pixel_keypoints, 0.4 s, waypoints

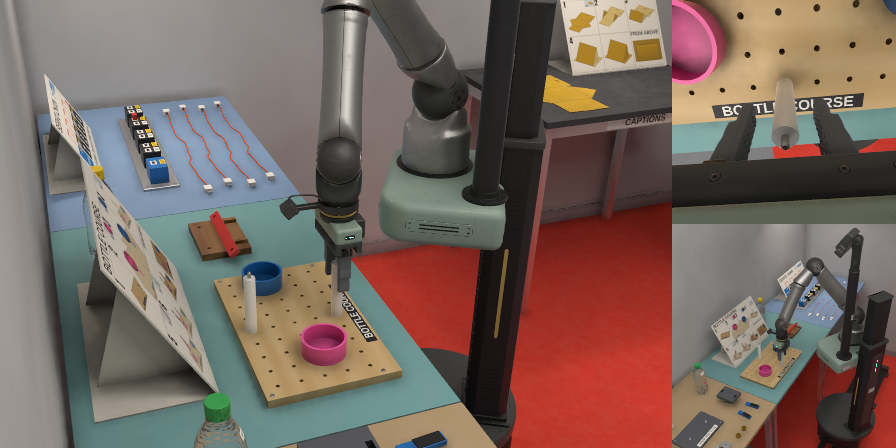R 2 93 1403, -1 89 46, -35 -44 83, 52. Base. Camera 1546, 1 -89 -46

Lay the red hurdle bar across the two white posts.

R489430488491536492483505492 B500500500
